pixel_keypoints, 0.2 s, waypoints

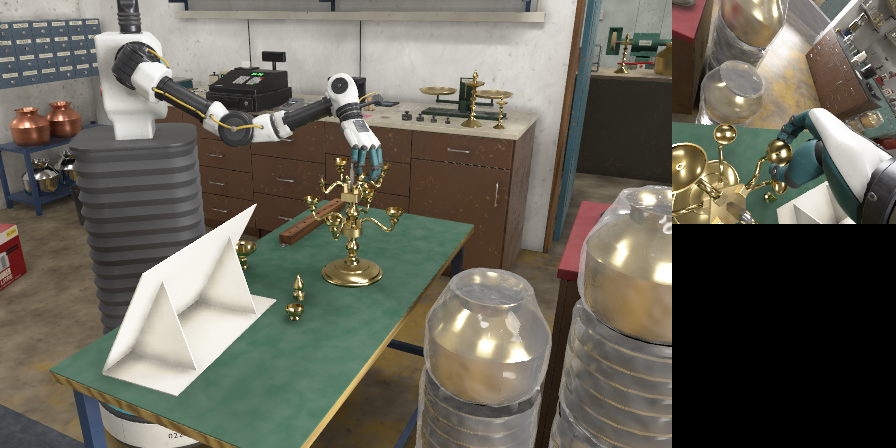R 76 -127 1452, -4 93 36, 52 33 -79, 38, tips 16 19 124, 23 72 125, 7 72 125, -10 43 56, -22 42 51. Base. Camera 740, -1 -93 -37

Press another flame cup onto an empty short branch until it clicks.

R531358500523424497533431505t501520496i499492498m500489496r500500500l500500500 B500500500
